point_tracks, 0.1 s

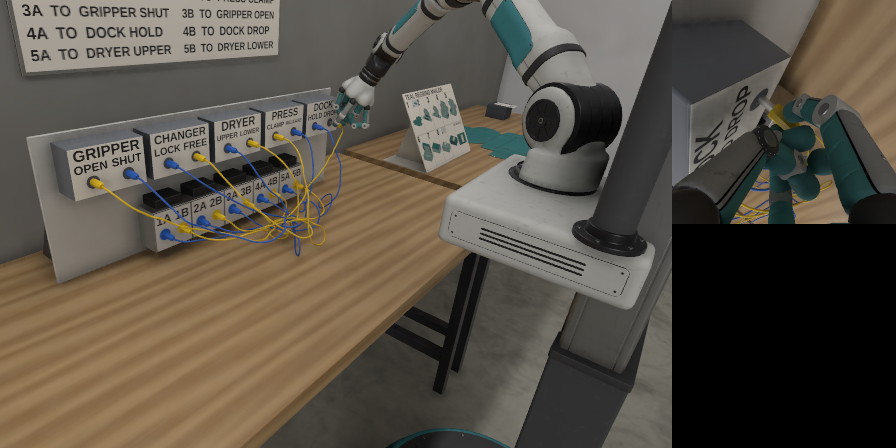R 8 -304 1412, -54 69 48, 33 70 -64, 30, tips 0 29 98, 11 -3 145, 16 22 108, -11 7 146, 15 5 119. Base. Camera 593, 9 -89 -45
0: (360.2, 88.2, 1.354)
1: (334.9, 116.8, 1.428)
2: (340.5, 126.2, 1.396)
3: (0.000, 0.029, 0.098)
4: (0.011, -0.003, 0.145)
5: (0.016, 0.022, 0.108)
6: (-0.011, 0.007, 0.146)
7: (0.015, 0.005, 0.119)
base: (0.000, 0.000, 0.000)

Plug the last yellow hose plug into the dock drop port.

0: (360.0, 88.2, 1.355)
1: (335.6, 118.2, 1.424)
2: (339.4, 124.7, 1.402)
3: (0.000, 0.028, 0.100)
4: (-0.006, 0.003, 0.133)
6: (0.005, -0.005, 0.133)
7: (0.016, 0.005, 0.117)
